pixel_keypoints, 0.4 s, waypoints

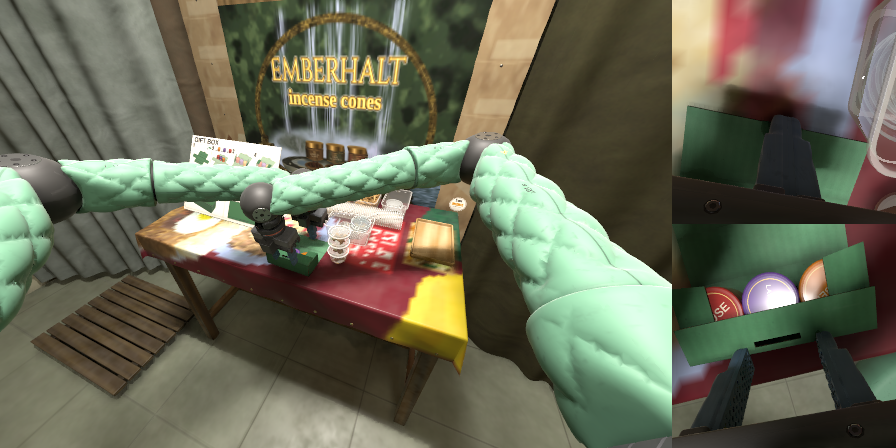R -144 95 667, 9 68 73, 92 23 -33, 50. L -79 39 812, 6 73 68, 92 23 -33, 0. Camera 512, 0 -82 -57

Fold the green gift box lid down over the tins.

R438509510440546507459556511 L467466536474509525469507524
